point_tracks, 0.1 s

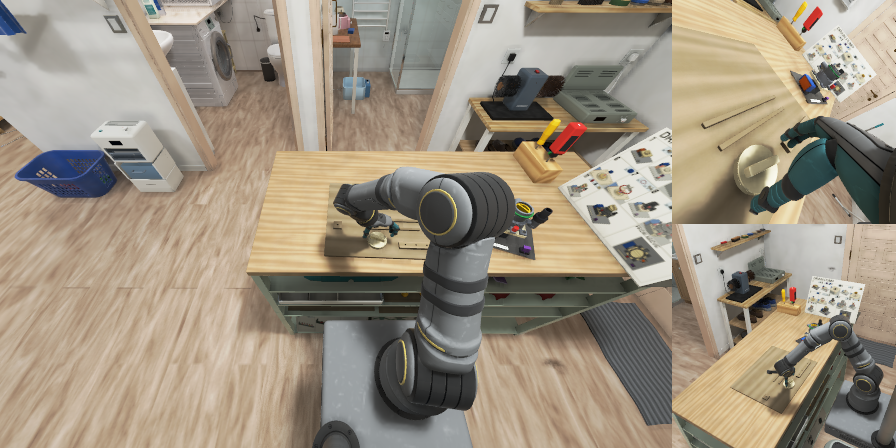R 136 32 746, 0 60 80, 99 -11 8, 74, tips 12 -4 105, 20 83 106, 5 83 105. Base. Head 0 53. Camera 675, 0 -60 -80
0: (384.0, 208.3, 0.651)
1: (363.2, 234.6, 0.743)
2: (392.1, 231.3, 0.750)
3: (0.012, -0.004, 0.105)
4: (0.020, 0.083, 0.106)
5: (0.005, 0.083, 0.105)
base: (0.000, 0.000, 0.000)
head: (-0.001, 0.924)

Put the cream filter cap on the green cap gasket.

0: (384.0, 209.0, 0.657)
1: (363.5, 235.0, 0.749)
2: (392.0, 231.7, 0.757)
4: (0.020, 0.082, 0.106)
head: (0.001, 0.924)
